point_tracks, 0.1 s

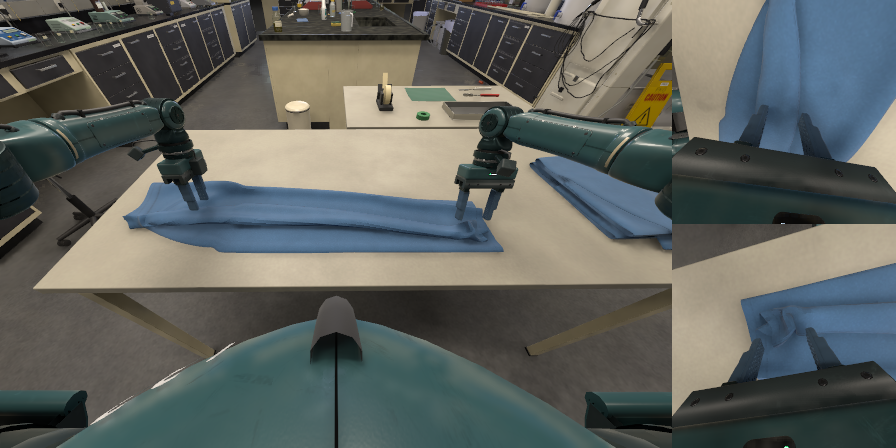R 342 -23 557, -1 90 43, -100 0 -1, 60. L -366 -62 596, 1 82 58, -1 -58 82, 44. Base. Head 0 48. Camera 451, 0 -67 -74
0: (487.1, 164.8, 0.505)
1: (488.4, 213.7, 0.558)
2: (456.6, 213.6, 0.557)
10: (179.2, 154.8, 0.527)
11: (203.1, 194.0, 0.622)
12: (191.3, 205.7, 0.570)
base: (0.000, 0.000, 0.000)
head: (0.001, 0.838)

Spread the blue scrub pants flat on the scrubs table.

0: (485.7, 168.6, 0.511)
1: (487.4, 216.8, 0.563)
2: (455.8, 216.6, 0.562)
10: (181.2, 158.1, 0.534)
11: (204.6, 196.1, 0.630)
12: (193.2, 208.0, 0.578)
